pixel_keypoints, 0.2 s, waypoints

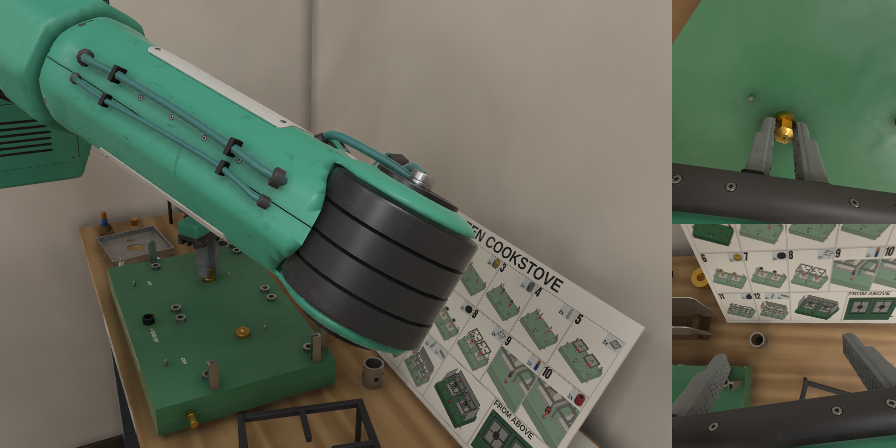R 67 69 897, 42 63 65, 59 36 -72, 110. L -257 91 1282, -3 91 41, -50 34 -80, 18. Base. Camera 717, 3 -91 -42

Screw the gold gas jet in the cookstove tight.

R512491500 L370485500364573496381558503 B500500500
